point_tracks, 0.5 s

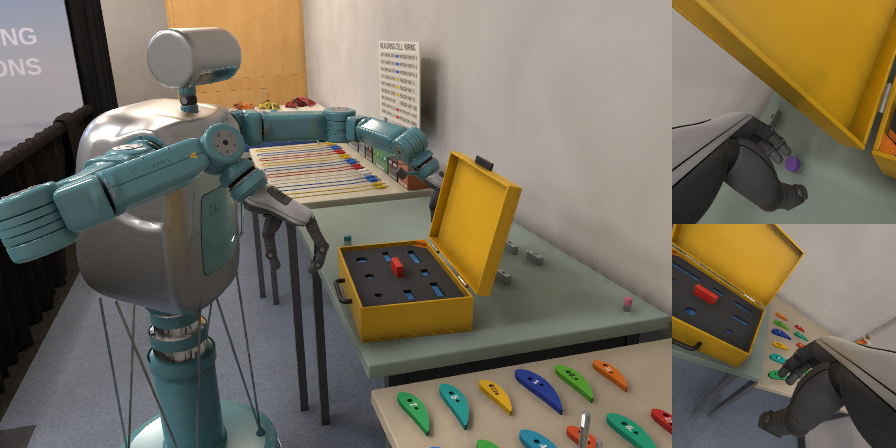R -69 65 945, 5 94 33, 98 2 -21, 50, tips 15 14 125, 21 80 125, 4 80 125. L 279 5 1383, 4 95 32, -94 -8 34, 42, tips 15 -18 124, 21 -75 125, 4 -76 126. Base. Camera 1347, -5 -94 -33
0: (288.1, 192.6, 0.906)
1: (273.4, 260.9, 0.952)
2: (313.9, 262.4, 0.938)
3: (0.015, 0.014, 0.125)
4: (0.021, 0.080, 0.125)
5: (0.004, 0.080, 0.125)
10: (450.4, 177.5, 1.345)
11: (436.3, 224.2, 1.394)
12: (461.8, 226.2, 1.373)
13: (0.015, -0.018, 0.124)
14: (0.021, -0.075, 0.125)
15: (0.004, -0.076, 0.126)
base: (0.000, 0.000, 0.000)

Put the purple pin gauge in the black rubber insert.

0: (288.3, 192.7, 0.906)
1: (273.5, 260.9, 0.953)
2: (314.0, 262.4, 0.938)
10: (467.8, 186.6, 1.351)
11: (453.8, 232.1, 1.404)
12: (478.8, 235.2, 1.376)
13: (0.015, -0.019, 0.124)
15: (0.004, -0.075, 0.126)
